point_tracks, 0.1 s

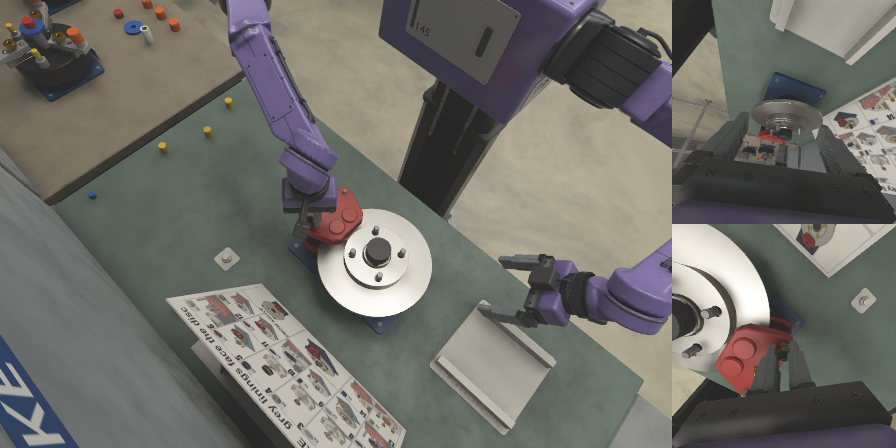R -52 -9 821, -5 44 90, -100 4 -7, 16. L 287 110 728, -59 3 81, -51 76 -40, 94. Base. Camera 888, 5 -44 -90
0: (308.3, 187.3, 0.713)
1: (317.9, 217.9, 0.822)
2: (299.7, 218.6, 0.820)
10: (567.7, 292.3, 0.631)
11: (485.2, 312.5, 0.705)
12: (507.8, 259.6, 0.751)
base: (0.000, 0.000, 0.000)

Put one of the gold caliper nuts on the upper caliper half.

0: (308.9, 188.4, 0.716)
1: (315.9, 222.3, 0.821)
2: (302.7, 215.6, 0.826)
10: (567.8, 292.7, 0.631)
11: (485.3, 312.8, 0.705)
12: (507.9, 259.9, 0.751)
